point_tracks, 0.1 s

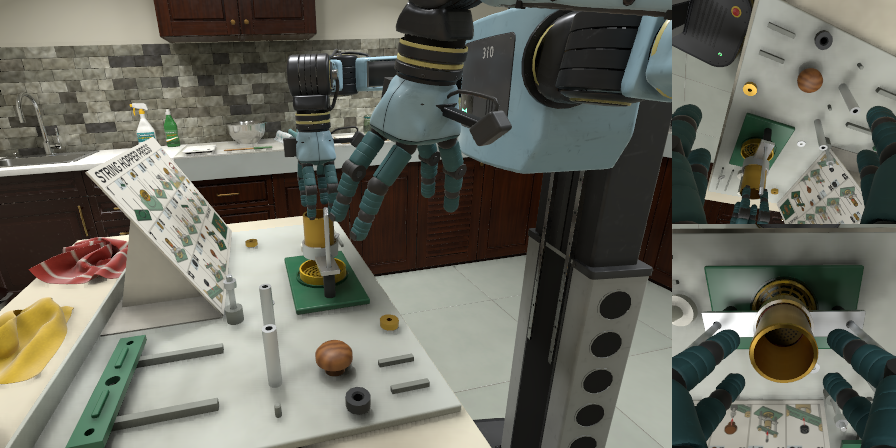R -33 -36 713, 4 94 34, 22 32 -92, 60, tips 19 -38 131, 19 38 131, -19 38 131, -19 -39 131. L 68 -20 422, -10 84 53, -83 23 -52, 112, tips 18 66 131, 19 -66 131, -19 -66 131, -19 66 131. Base. Camera 377, -4 -94 -34
0: (313.1, 136.9, 0.672)
1: (313.5, 197.7, 0.750)
2: (321.2, 209.8, 0.675)
3: (0.019, -0.038, 0.131)
4: (0.019, 0.038, 0.131)
5: (-0.019, 0.038, 0.131)
6: (-0.019, -0.039, 0.131)
10: (422.1, 91.4, 0.359)
11: (348.5, 217.4, 0.388)
12: (439.1, 192.9, 0.457)
13: (0.018, 0.066, 0.131)
14: (0.019, -0.066, 0.131)
15: (-0.019, -0.066, 0.131)
16: (-0.019, 0.066, 0.131)
base: (0.000, 0.000, 0.000)

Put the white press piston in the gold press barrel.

0: (310.3, 108.9, 0.659)
1: (311.5, 174.2, 0.732)
2: (318.2, 182.6, 0.668)
3: (0.019, -0.032, 0.131)
4: (0.019, 0.029, 0.130)
5: (-0.019, 0.029, 0.130)
6: (-0.019, -0.030, 0.130)
10: (422.4, 91.2, 0.359)
11: (348.8, 217.2, 0.388)
12: (439.3, 192.9, 0.456)
14: (0.019, -0.065, 0.131)
15: (-0.019, -0.065, 0.131)
16: (-0.019, 0.065, 0.131)
